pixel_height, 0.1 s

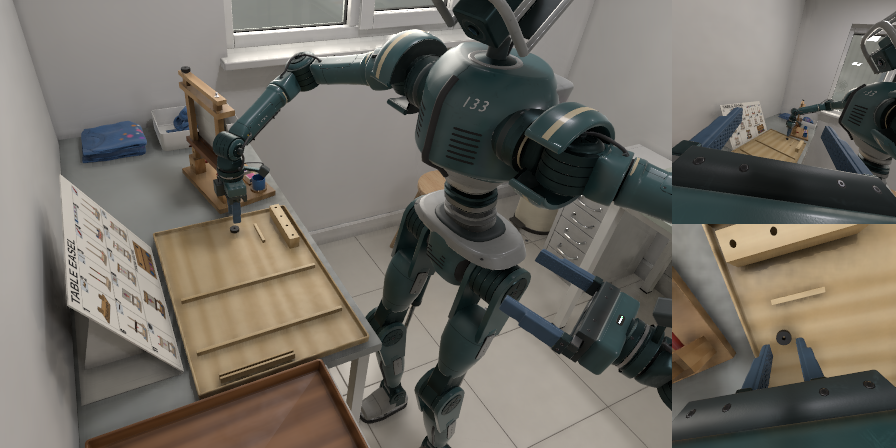R -228 809 1072, 0 100 0, 43 0 -90, 34. L 279 434 459, -77 -14 62, 63 0 78, 110. Base. Camera 876, 4 61 79, 100 -6 0

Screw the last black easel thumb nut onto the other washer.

R234216056500500500500 L529281443 B500500500
